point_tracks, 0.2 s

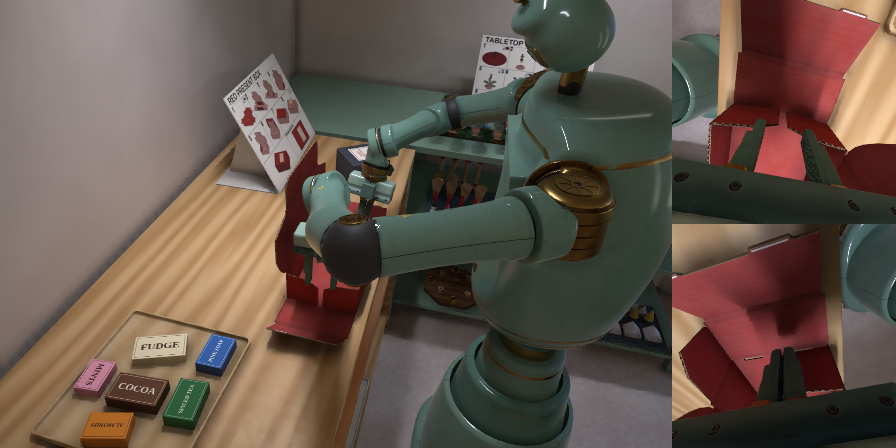R 62 -1 1330, -24 91 33, 94 30 -16, 2. L -31 115 1101, -7 82 57, -96 -20 17, 42. Base. Camera 1597, 5 -82 -56
0: (372.5, 176.9, 1.291)
1: (355.7, 221.1, 1.332)
2: (364.2, 223.8, 1.328)
10: (323.1, 232.1, 1.032)
11: (305.6, 275.8, 1.107)
12: (334.6, 282.4, 1.096)
base: (0.000, 0.000, 0.000)

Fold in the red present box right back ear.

0: (365.4, 164.1, 1.342)
1: (345.8, 207.6, 1.364)
2: (355.4, 210.9, 1.360)
10: (322.6, 234.2, 1.036)
11: (305.0, 277.8, 1.110)
12: (334.6, 284.5, 1.099)
